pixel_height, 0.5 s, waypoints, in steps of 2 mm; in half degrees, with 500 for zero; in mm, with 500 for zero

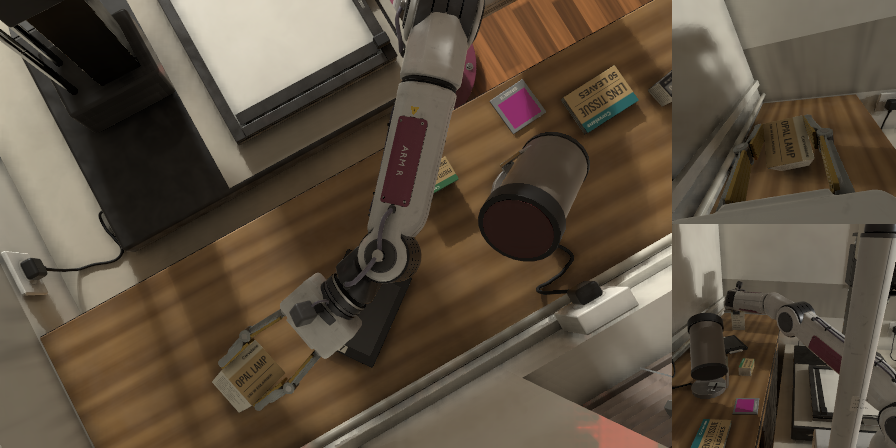R -117 883 -131, -71 34 -62, -66 0 75, 66. Camera 1975, 1 99 10, 100 -1 0

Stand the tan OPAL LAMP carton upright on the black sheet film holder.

R238391543500477500498
